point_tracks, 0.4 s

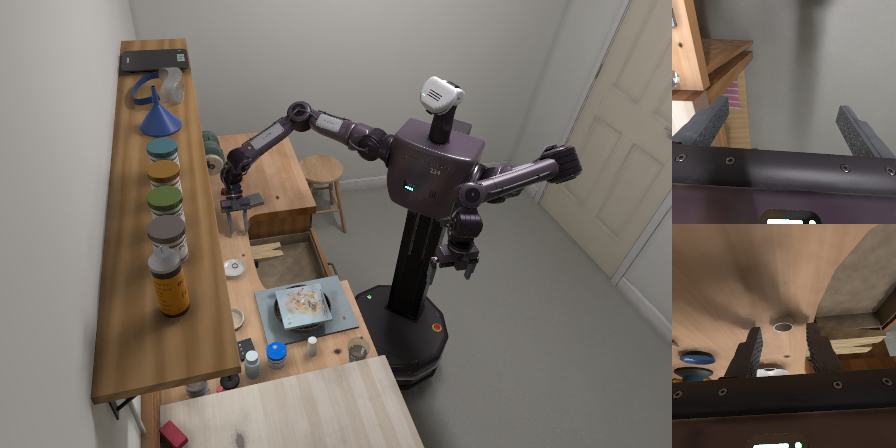R -374 21 1834, 12 99 12, 96 -15 26, 44. L 331 157 1399, -7 75 66, 97 -11 22, 110. Camera 1277, 7 -75 -66
0: (233.6, 197.6, 1.819)
1: (229.6, 229.8, 1.826)
2: (246.4, 227.3, 1.842)
10: (457.5, 247.4, 1.320)
11: (467.8, 273.6, 1.413)
12: (427.2, 279.4, 1.385)

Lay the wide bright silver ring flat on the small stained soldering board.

0: (233.8, 198.9, 1.822)
1: (229.8, 231.0, 1.828)
2: (246.5, 228.6, 1.845)
10: (457.8, 247.3, 1.320)
11: (468.0, 273.5, 1.414)
12: (427.5, 279.3, 1.385)
